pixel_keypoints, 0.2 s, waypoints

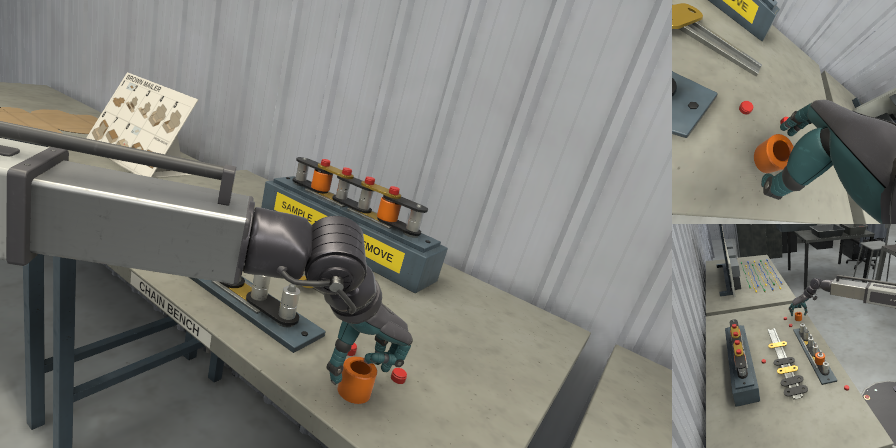R 37 206 680, -21 91 35, 79 -5 61, 70, tips 15 4 122, 24 89 123, 6 90 123, -9 32 79, -18 32 70. Base. Camera 1311, 21 -91 -35

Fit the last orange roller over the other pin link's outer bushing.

R542615506506730518538714493t500512500i500482501m500481500r500500499l500500501 B500500500
